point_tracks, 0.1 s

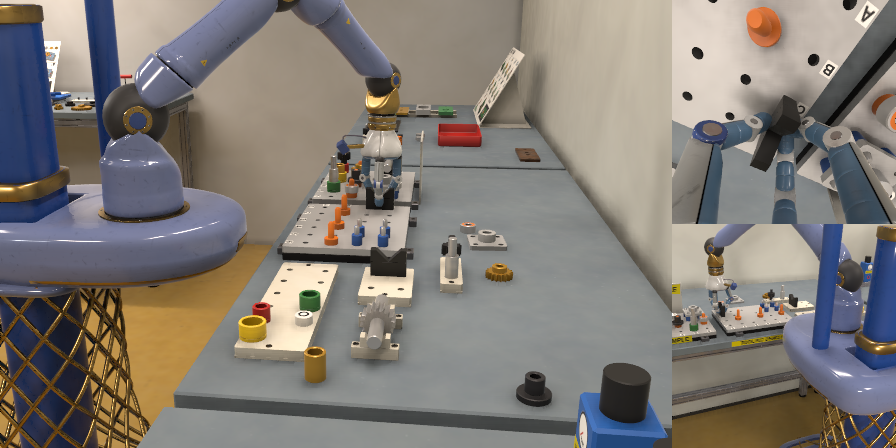R 95 -57 1554, -1 97 26, 15 -25 96, 8, tips 0 -22 146, 6 4 144, -4 4 145. Base. Camera 446, -1 -95 -30
0: (380.6, 141.5, 1.523)
1: (378.6, 198.2, 1.541)
2: (379.7, 195.4, 1.568)
3: (0.000, -0.022, 0.146)
4: (0.006, 0.004, 0.144)
5: (-0.004, 0.004, 0.145)
base: (0.000, 0.000, 0.000)

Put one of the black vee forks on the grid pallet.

0: (380.7, 141.7, 1.524)
1: (378.5, 198.6, 1.540)
2: (379.8, 195.4, 1.570)
3: (0.000, -0.024, 0.146)
4: (0.008, 0.006, 0.144)
5: (-0.006, 0.006, 0.146)
